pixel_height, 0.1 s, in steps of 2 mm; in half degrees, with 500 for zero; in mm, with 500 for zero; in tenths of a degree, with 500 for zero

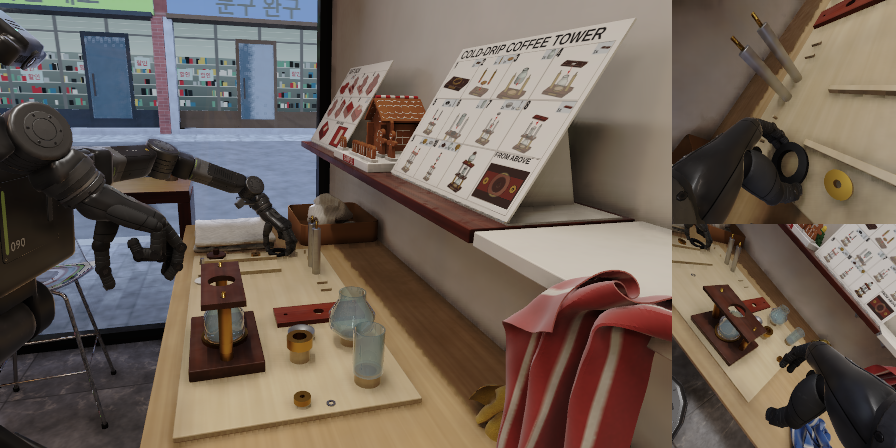R -275 247 594, 0 100 0, 82 0 57, 63, tips 15 8 125, 24 85 126, 6 86 126, -10 40 66, -22 39 59. L -183 492 1414, 1 100 0, -94 0 35, 60, tips 15 -9 124, 24 -84 126, 6 -84 125, -10 -40 64, -21 -40 57. Base. Camera 1281, 1 27 96, 100 -2 0

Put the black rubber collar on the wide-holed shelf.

R139273517500500500501t500499500i500500500m500500500r500500500l500500499 L277244404500500500485t500486499i500508499m500507499r500500497l500500498 B500500500
